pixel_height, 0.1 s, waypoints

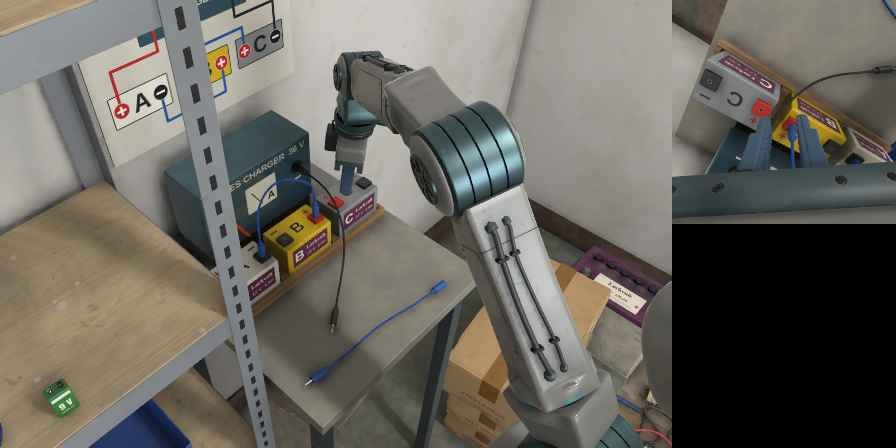R 15 724 812, -9 99 5, -11 4 -99, 24. Base. Camera 907, 0 72 70, 100 1 0

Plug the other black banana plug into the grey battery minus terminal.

R349188177501483499500 B501500500
